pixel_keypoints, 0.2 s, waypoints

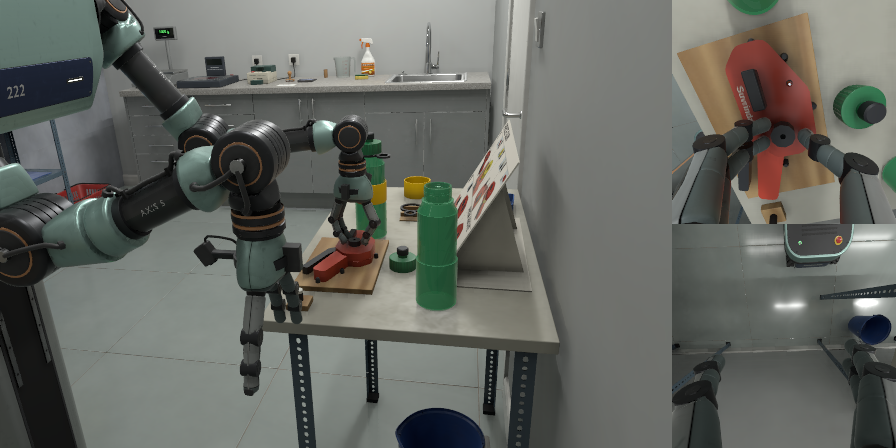R -79 146 676, 5 93 35, 20 -36 91, 126, tips 0 -75 146, 12 74 147, -12 74 147. L 43 29 1238, 5 93 36, 86 14 -48, 29, tips 0 24 145, 12 -22 146, -12 -23 147. Base. Camera 536, -5 -93 -36

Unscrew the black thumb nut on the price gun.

L516442500528521496507514504t500500500i500499500m500500500
